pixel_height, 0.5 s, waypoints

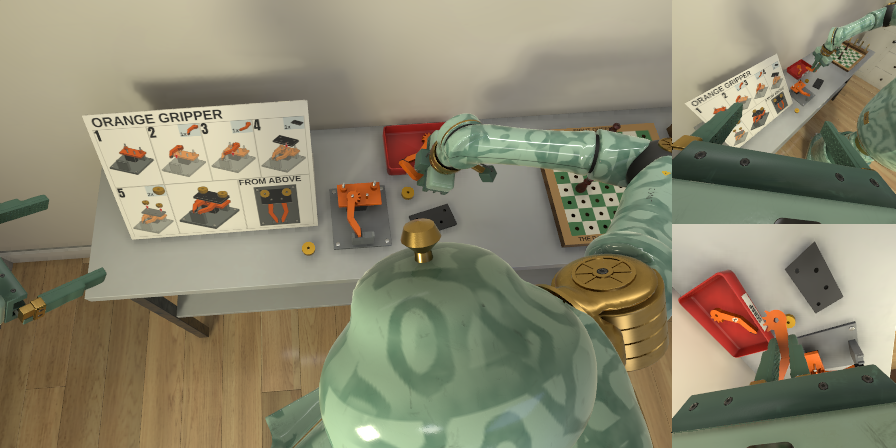R 180 882 467, -16 97 19, -13 17 -98, 14. L -329 527 194, 55 57 60, 67 13 -73, 110. Base. Camera 993, -1 93 38, 100 1 0

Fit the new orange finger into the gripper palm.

R400186112519405474493 L064240466 B500500500
